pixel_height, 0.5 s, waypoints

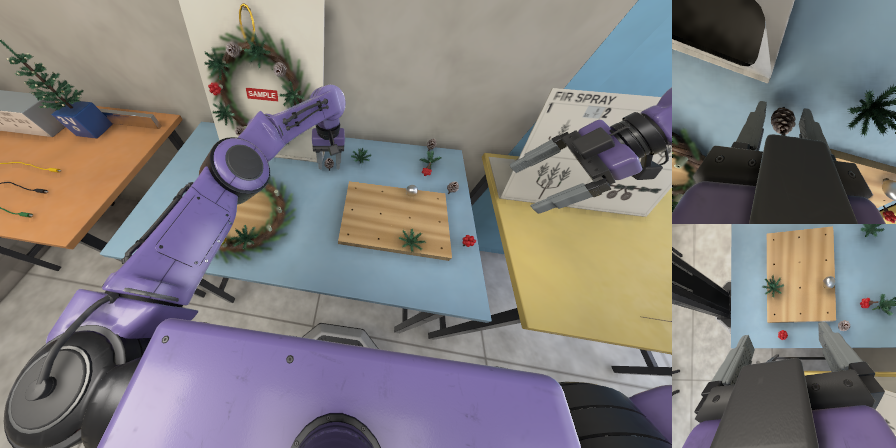R 381 338 293, -57 82 1, 2 0 100, 94. L -23 543 562, 0 100 0, 100 0 1, 49. Base. Camera 573, 0 86 52, 100 0 0

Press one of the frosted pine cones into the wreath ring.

R529184235 L328163029500500500492
